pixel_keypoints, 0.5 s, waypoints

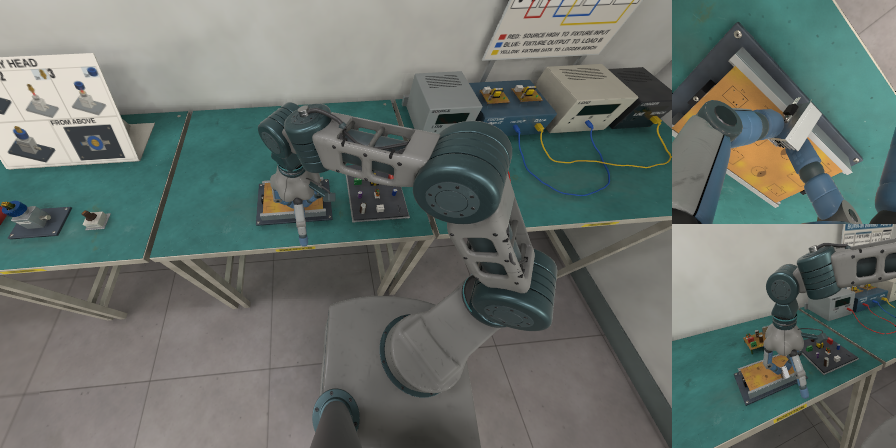R -95 -56 682, -4 40 92, -99 12 -9, 10, tips 0 -13 158, 111 0 148, 0 15 157, -112 0 148. Camera 643, 0 -51 -86

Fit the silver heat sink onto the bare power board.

R447434510458452520451454522t500504499i500500501m500495498r500500500
